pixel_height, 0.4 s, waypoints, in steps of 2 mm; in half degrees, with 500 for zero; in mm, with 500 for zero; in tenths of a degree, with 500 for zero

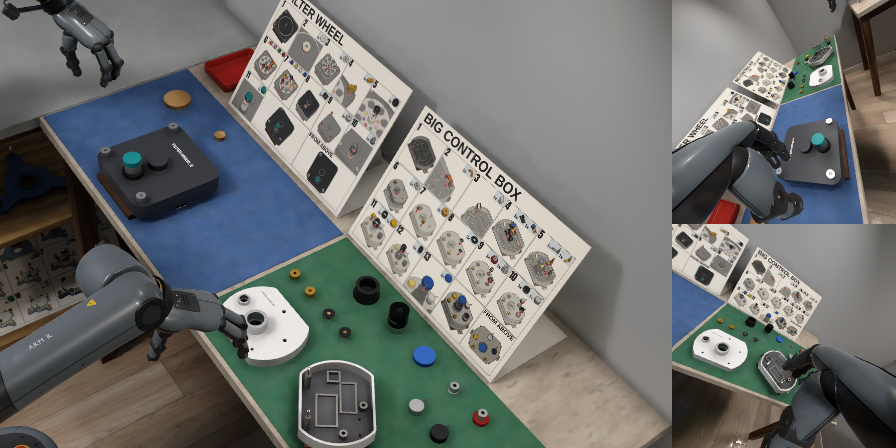R -115 1084 811, 0 100 0, 94 0 35, 96, tips 17 -13 122, 29 106 123, 6 107 125, -18 107 121. L -382 1105 1456, 1 100 0, -95 1 32, 45, tips 17 -16 124, 26 -77 125, 6 -78 125, -13 -40 66. Base. Camera 2180, 6 71 70, 100 -8 0

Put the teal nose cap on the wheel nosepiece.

R195343548 L085064541500500501515t500509500i501491500m500492500r500500500 B500500500
